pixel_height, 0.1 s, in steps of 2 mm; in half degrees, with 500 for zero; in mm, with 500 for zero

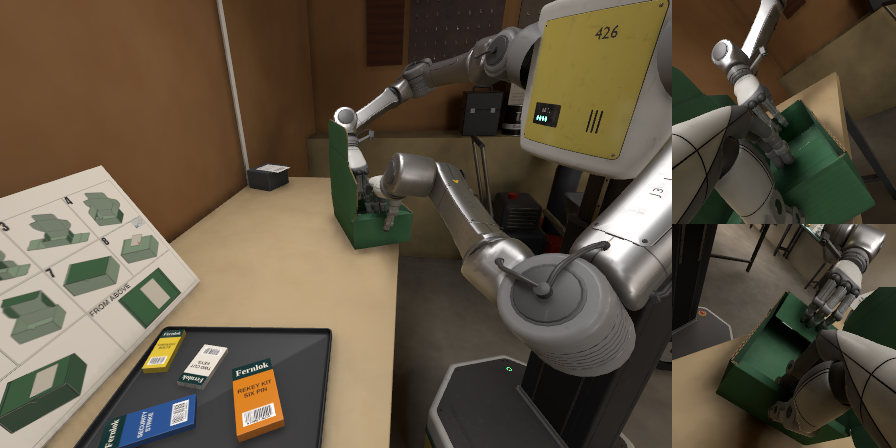R 57 354 943, 0 100 0, 20 0 -98, 3, tips 16 36 134, 25 55 136, 6 56 134, -11 57 131. L 104 339 761, -8 94 33, 22 34 -91, 50, tips 12 -7 133, 25 -72 135, 9 -76 136, -11 -73 131. Camera 1263, -2 43 90, 100 4 0

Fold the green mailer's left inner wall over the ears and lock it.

R359197451500500499497t506542480i494477488m500491496r500494497 L381215460495500499498t500499500i500500501m500503499r500500499
